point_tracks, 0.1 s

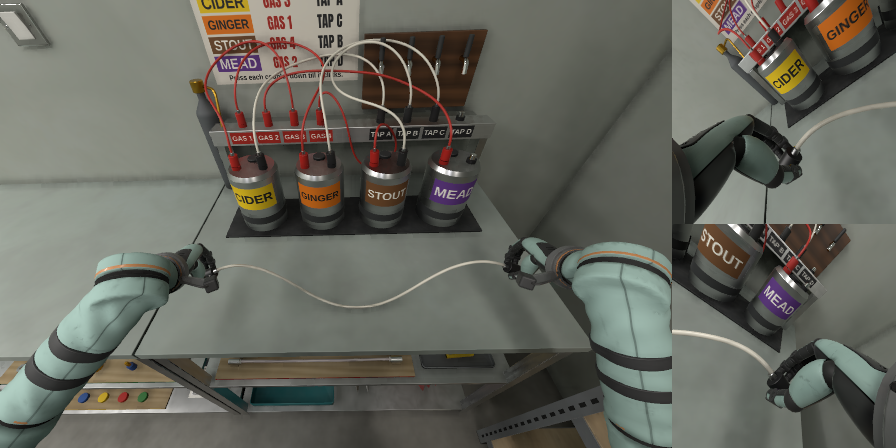R 357 89 503, 0 58 82, 24 -79 56, 18, tips 13 24 104, 17 54 105, 3 54 105. L -266 103 522, 5 59 81, 25 78 -58, 18, tips 13 -24 104, 18 -54 105, 3 -54 105. Base. Head 0 32. Camera 540, -3 -72 -70
0: (553.6, 235.2, 0.405)
1: (512.5, 275.4, 0.492)
2: (509.6, 258.8, 0.513)
3: (0.013, 0.024, 0.104)
4: (0.017, 0.054, 0.105)
5: (0.003, 0.054, 0.105)
10: (176.3, 242.0, 0.425)
11: (208.2, 280.0, 0.511)
12: (208.9, 264.1, 0.533)
13: (0.013, -0.024, 0.104)
14: (0.018, -0.054, 0.105)
15: (0.003, -0.054, 0.105)
base: (0.000, 0.000, 0.000)
head: (-0.001, 0.557)

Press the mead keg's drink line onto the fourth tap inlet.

0: (557.6, 227.6, 0.397)
1: (509.8, 263.3, 0.493)
2: (509.1, 253.6, 0.505)
3: (0.013, 0.034, 0.102)
4: (0.017, 0.049, 0.104)
5: (0.003, 0.050, 0.104)
10: (173.8, 234.5, 0.420)
11: (210.9, 267.7, 0.515)
12: (210.5, 258.4, 0.527)
13: (0.014, -0.038, 0.100)
14: (0.017, -0.045, 0.102)
15: (0.004, -0.050, 0.103)
head: (-0.002, 0.558)
